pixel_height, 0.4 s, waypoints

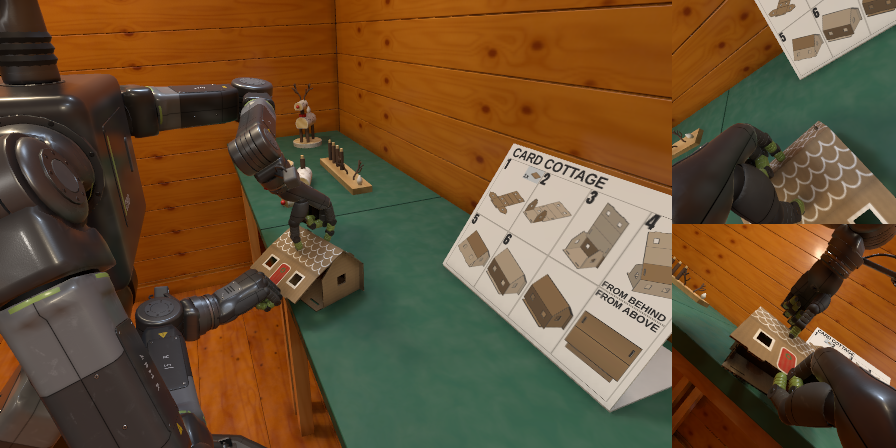R -136 477 639, 54 72 44, 56 -70 45, 0, tips 34 64 103, 21 42 63, 6 40 63, -10 38 59, -22 37 55. L -63 390 724, -5 100 -4, -84 -7 -55, 32, tips 15 -15 124, 14 -81 125, 6 -44 74, -10 -40 66, -21 -39 60. Base. Camera 503, -2 44 90, 100 4 0

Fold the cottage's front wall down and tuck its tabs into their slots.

R284299020500500500500t500504497i500500500m499500501r500500499l500500500 L311241110499500501486t500500500i502508500m500500499r500500499l500500499 B500500500
